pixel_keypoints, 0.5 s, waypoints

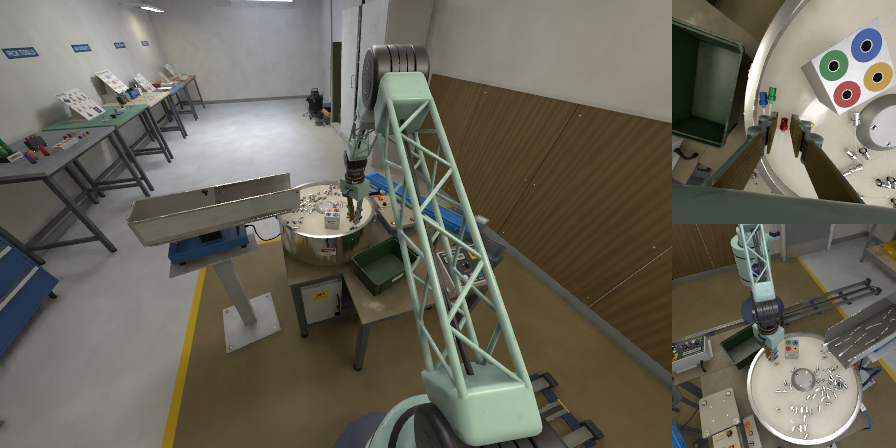R 97 -28 1182, 5 73 68, -69 -47 56, 26. Camera 769, 0 -77 -64

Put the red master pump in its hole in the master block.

R517464502519493506515490499
